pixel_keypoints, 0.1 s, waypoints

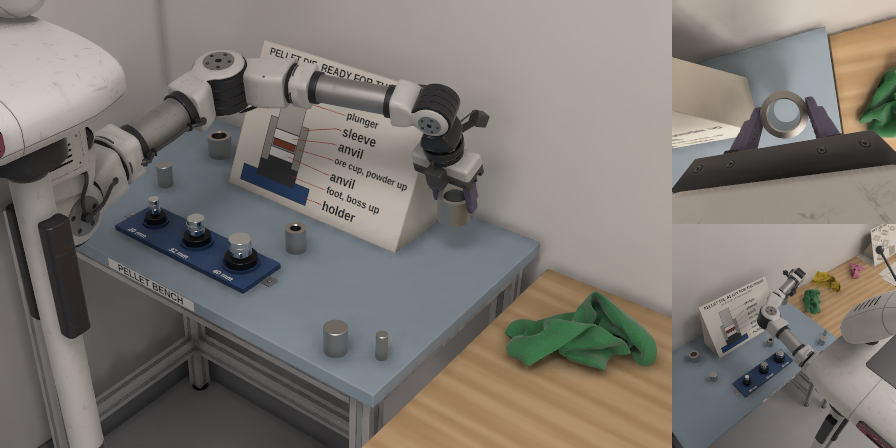R 209 -44 1688, 23 61 76, 79 34 -51, 58. Base. Camera 992, 0 -84 -54

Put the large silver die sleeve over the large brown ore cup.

R584400487573460486609474493 B500500500
